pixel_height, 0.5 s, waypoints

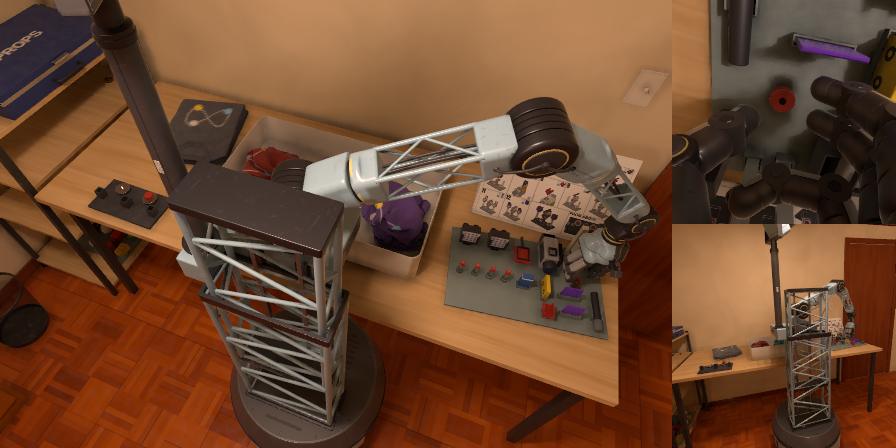R 732 1109 675, 0 100 0, -99 0 12, 40, tips 0 -33 176, 30 30 178, 0 30 178, -30 -25 119. Base. Camera 1181, 0 79 61, 100 0 0

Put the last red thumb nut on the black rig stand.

R576278031500500500499t500500500i500499500m500501500r500500500 B500500500
